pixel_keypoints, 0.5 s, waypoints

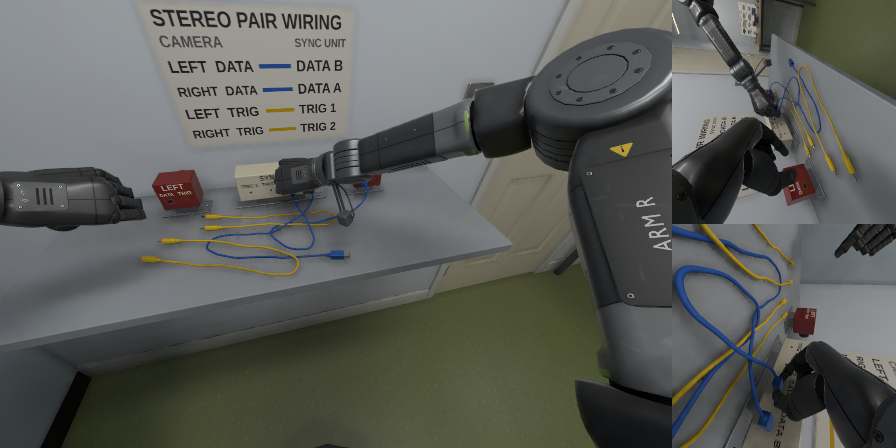R -112 -88 614, -22 -1 98, -97 12 -22, 7, tips 16 32 123, 16 63 125, 7 45 63, -10 44 55, -22 42 51. L -349 -11 400, -19 8 98, -97 15 -20, 10, tips 15 -29 124, 15 -65 125, 6 -44 74, -10 -40 66, -22 -39 60. Base. Camera 396, 3 -76 -65

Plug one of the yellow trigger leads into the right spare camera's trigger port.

R474421408475436428461438425t499497501i500500500m500499507r500498506l500498505 L221472498277490497301486500t500500500i499499501m500500500r500500500l500500500 B500500500
